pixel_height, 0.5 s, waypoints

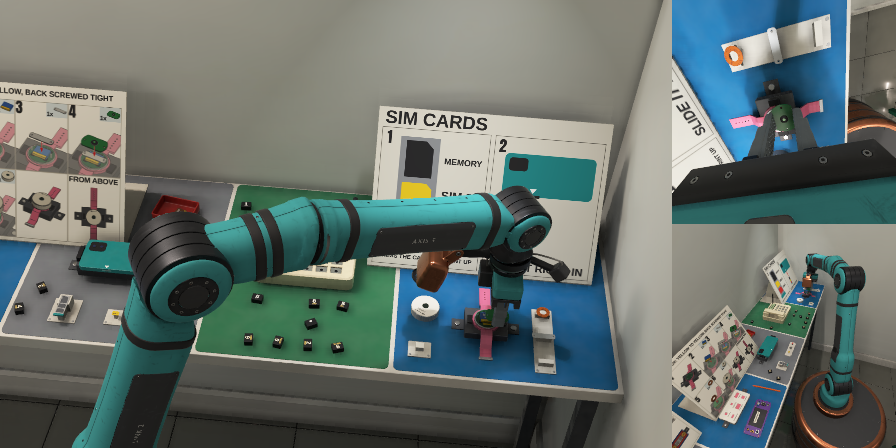R 308 1256 1099, 0 100 0, -10 0 -100, 25. Camera 1312, 1 69 72, 100 -2 0

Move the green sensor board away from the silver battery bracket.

R537340048499500500497
